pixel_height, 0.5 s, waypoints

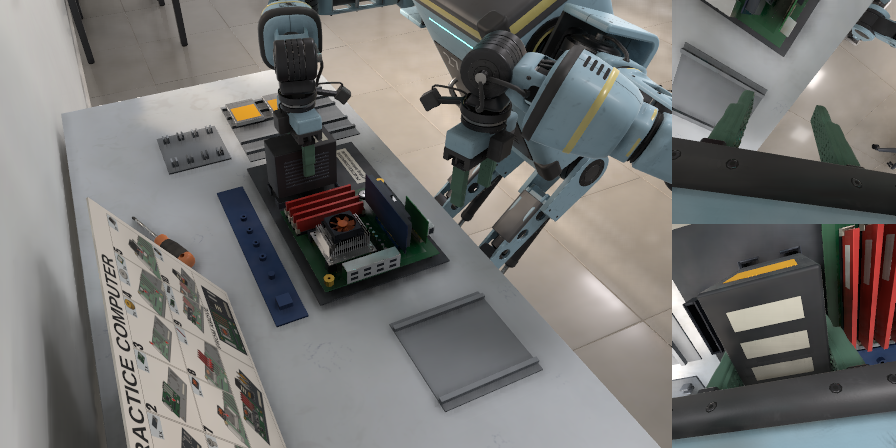R -78 642 912, 0 100 -1, 41 -1 -91, 63. L 203 551 701, 0 100 0, 72 0 69, 60. Base. Camera 732, -1 66 75, 100 2 0

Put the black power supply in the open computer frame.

R301160088500500500487 L471187181500500500500
